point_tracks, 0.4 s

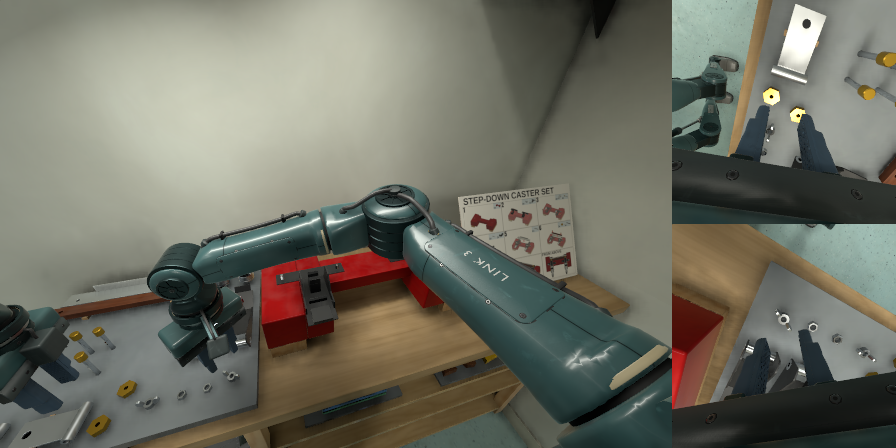R -212 243 415, -1 86 52, -56 43 -71, 32. L -429 255 345, 0 86 51, -34 -48 81, 32. Base. Head -15 31. Camera 526, 0 -86 -52
0: (201.0, 311.8, 0.353)
1: (232.9, 342.7, 0.434)
2: (207.2, 366.1, 0.397)
10: (-3.3, 342.4, 0.284)
11: (67.5, 371.2, 0.366)
12: (44.9, 407.5, 0.324)
base: (0.000, 0.000, 0.000)
head: (-0.269, 0.541)

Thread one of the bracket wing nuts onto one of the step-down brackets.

0: (207.3, 323.9, 0.369)
1: (236.9, 351.5, 0.450)
2: (212.5, 374.7, 0.413)
10: (-3.0, 342.2, 0.284)
11: (67.6, 371.2, 0.366)
12: (45.0, 407.4, 0.324)
